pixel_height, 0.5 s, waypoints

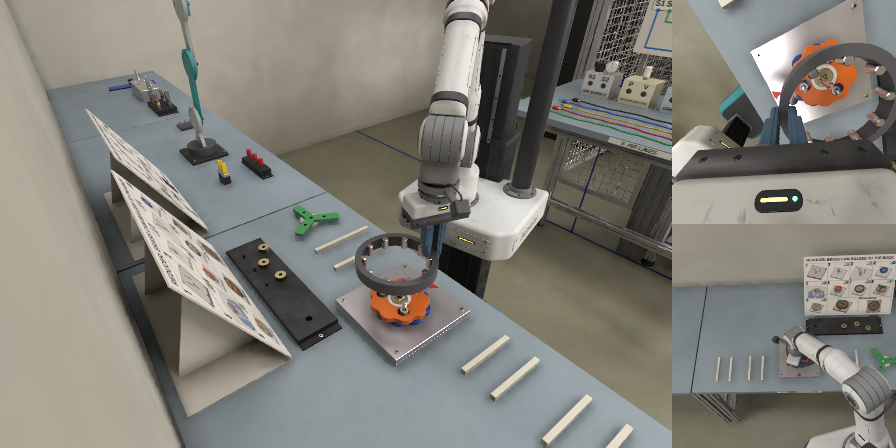R 160 490 621, 0 100 1, -96 1 -27, 11. Camera 619, -3 56 82, 100 4 0

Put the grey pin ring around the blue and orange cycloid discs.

R434274079499500501490
